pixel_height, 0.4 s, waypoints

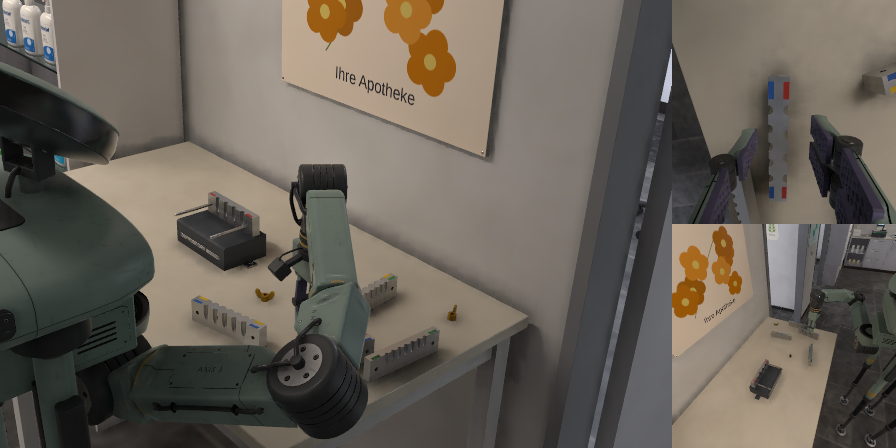R -2 751 1162, 0 100 0, -53 0 85, 48. Base. Camera 837, 2 44 90, 100 -4 0

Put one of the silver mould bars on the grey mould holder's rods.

R327333070500501500500 B500500500
